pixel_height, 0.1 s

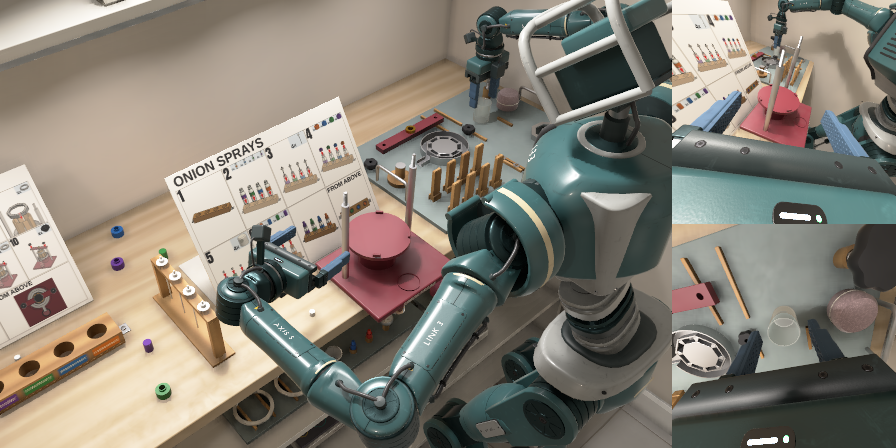R 353 978 1564, 0 100 -1, 77 0 63, 63. L -59 854 893, 57 21 79, 81 0 -58, 109. Base. Camera 1057, -2 67 74, 100 3 0

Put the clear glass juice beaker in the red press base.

R482103060500500500496 L315245203 B500500500
